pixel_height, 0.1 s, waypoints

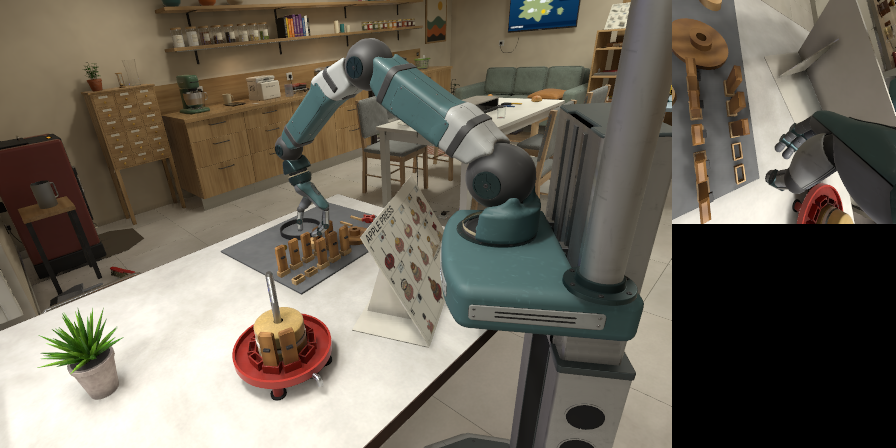R -125 486 1033, -38 91 -15, 92 35 -19, 28, tips 15 25 125, 24 68 125, 6 68 125. Base. Camera 656, -4 42 91, 100 9 0

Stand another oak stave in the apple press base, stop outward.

R314225162506542486501t500500500i500500500m500500500 B500500500
